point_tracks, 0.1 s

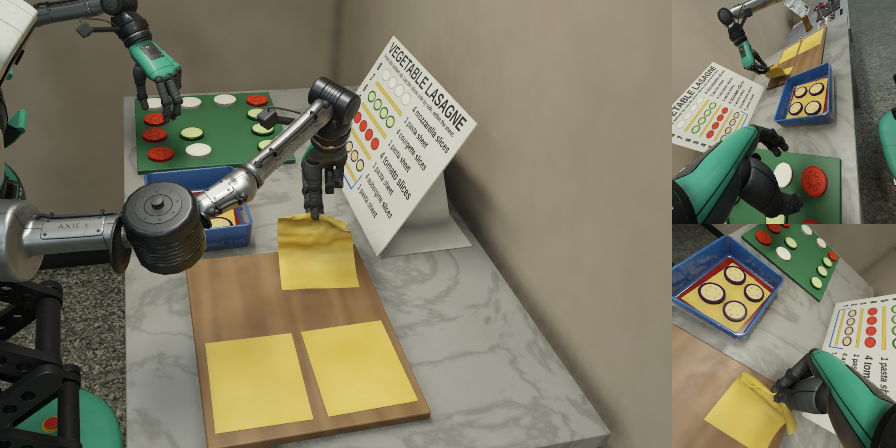R -36 -22 1183, 1 97 24, -19 -23 95, 0, tips 16 43 126, 25 49 125, 6 50 126, -10 43 56, -22 42 51. L -374 -239 1429, -5 82 57, -79 -38 48, 61, tips 15 -8 124, 24 -85 125, 6 -85 125, -10 -40 66, -21 -40 59. Base. Camera 771, 6 -82 -57
0: (313.2, 140.8, 1.155)
1: (315.3, 211.5, 1.174)
2: (313.4, 209.0, 1.193)
3: (0.016, 0.043, 0.126)
4: (0.025, 0.049, 0.125)
5: (0.006, 0.050, 0.126)
6: (-0.010, 0.043, 0.056)
7: (-0.022, 0.042, 0.051)
10: (150.5, 53.5, 1.362)
11: (143.3, 103.0, 1.449)
12: (169.3, 114.7, 1.410)
13: (0.015, -0.008, 0.124)
14: (0.024, -0.085, 0.125)
15: (0.006, -0.085, 0.125)
16: (-0.010, -0.040, 0.066)
17: (-0.021, -0.040, 0.059)
base: (0.000, 0.000, 0.000)

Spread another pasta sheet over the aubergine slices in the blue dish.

0: (314.2, 139.6, 1.149)
1: (315.6, 210.4, 1.170)
2: (313.8, 207.7, 1.189)
3: (0.019, 0.076, 0.110)
4: (0.019, 0.033, 0.119)
5: (0.004, 0.034, 0.117)
6: (-0.010, 0.042, 0.056)
7: (-0.021, 0.041, 0.051)
10: (150.5, 53.5, 1.362)
11: (143.2, 103.0, 1.449)
12: (169.4, 114.7, 1.410)
17: (-0.022, -0.040, 0.058)
